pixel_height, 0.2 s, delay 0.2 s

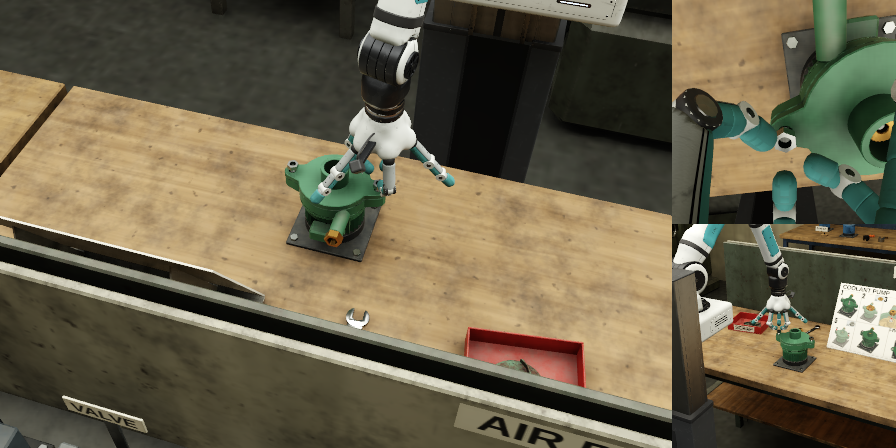R 78 942 900, 0 100 0, -18 0 98, 28, tips 0 -22 133, 112 -37 130, 13 18 133, -12 18 132, -109 -35 133. Base. Camera 1090, 1 76 65, 100 -1 0

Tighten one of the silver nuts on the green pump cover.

R379164179500500500501i501500499m500500500r500501501l496499496 B500500500
